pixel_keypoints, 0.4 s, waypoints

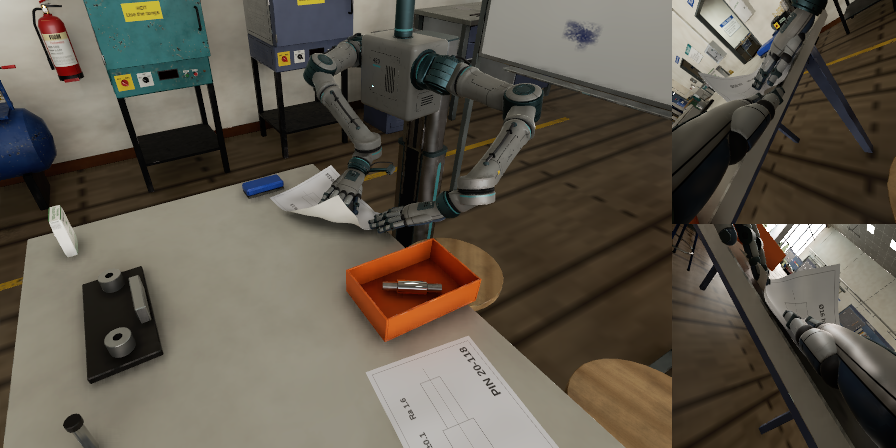R 27 -20 1146, -21 92 34, -38 25 -89, 27, tips 56 104 75, 27 140 92, 4 151 96, -18 142 92, -40 120 81. L 186 35 1031, -14 78 62, 95 28 -15, 26, tips 55 -103 75, 27 -140 92, 4 -150 97, -17 -142 92, -40 -120 81. Camera 1492, -2 -81 -59

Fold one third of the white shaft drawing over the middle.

R518431501510488497506492509t500500499i501491509m500500500r500499500l500500500 L592469506582527508567520504t500500500i500500500m499500500r500500500l500501500
